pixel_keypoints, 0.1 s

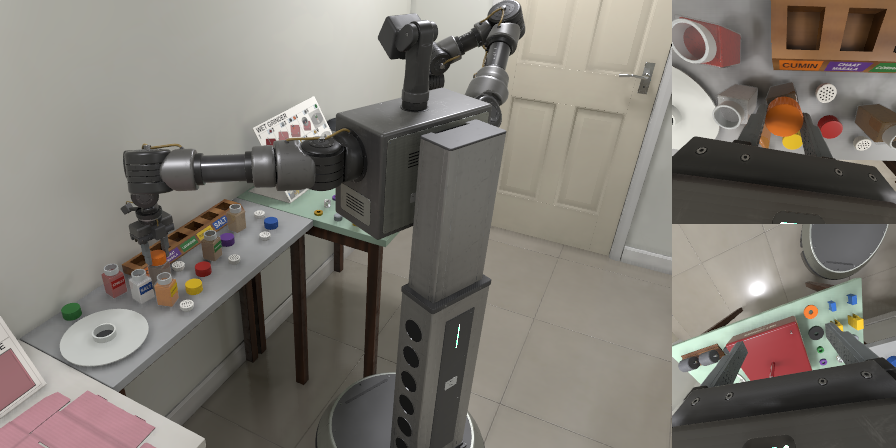R 298 -278 1918, -1 86 51, -59 41 -70, 110. L -508 91 1613, -1 86 51, 66 -38 65, 45. Base. Camera 996, 0 -86 -51

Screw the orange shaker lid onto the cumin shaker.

R590325500 L315491500326538500318554499 B500500500
